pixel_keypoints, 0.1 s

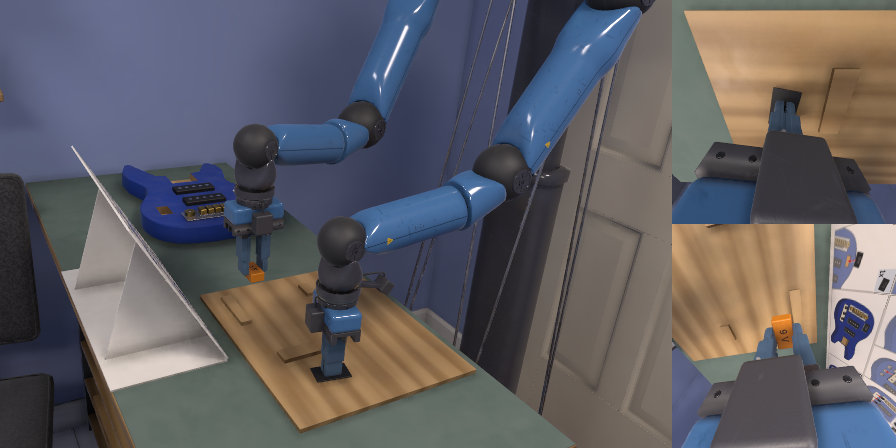R -151 74 1173, -7 92 39, -86 14 -50, 25. L -7 230 1048, -7 92 40, -34 -40 85, 3. Base. Camera 652, 7 -92 -40

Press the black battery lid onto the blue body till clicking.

R417467501424556499408560504 L500612499493703498497713501 B500500500
